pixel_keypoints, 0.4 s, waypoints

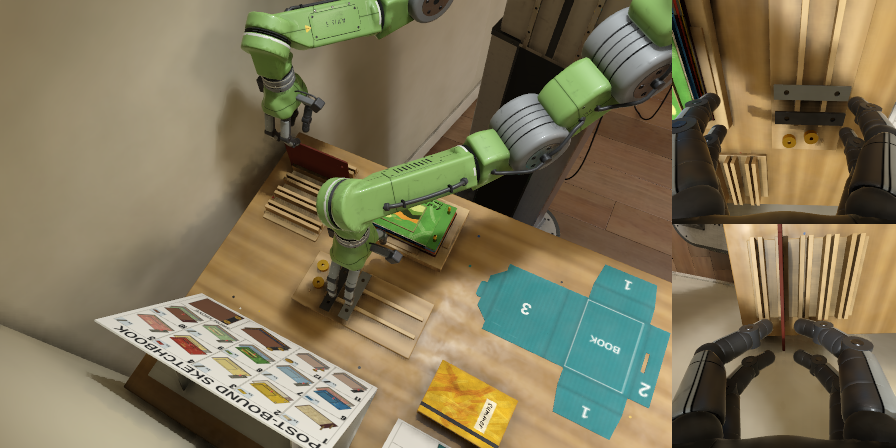R -89 -195 1073, 9 45 89, -48 80 -35, 20, tips 19 -18 147, 18 18 146, -18 18 146, -18 -18 146. L 44 82 1009, 11 45 89, -48 80 -34, 126, tips 18 71 147, 18 -71 147, -18 -71 147, -18 70 147. Base. Camera 1014, -9 -45 -89

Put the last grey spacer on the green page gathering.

R446301500463347501451372499t500500500i500500500m500500500r500500500 L504559529490639526525548526t500498500i500500500m500500500r500500500 B500500500
